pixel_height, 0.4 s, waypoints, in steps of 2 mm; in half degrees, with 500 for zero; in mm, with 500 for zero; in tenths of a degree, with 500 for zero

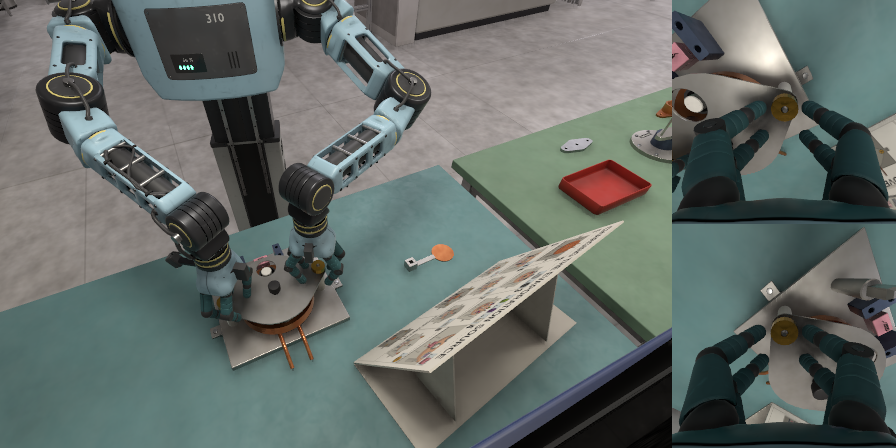R -216 610 384, 0 100 -1, 20 1 98, 37, tips 19 -26 131, 19 26 131, -19 25 131, -19 -26 131. L -59 610 453, 0 100 0, 100 0 -10, 36, tips 19 26 131, 19 -26 131, -19 -26 131, -19 26 131. Base. Camera 1555, -2 72 69, 100 3 0

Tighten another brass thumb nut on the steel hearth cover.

R231294472500393500499t500500500i500500500m500500500r500500499 L321270472500426500501i500500500m500500500r500500500 B500499500
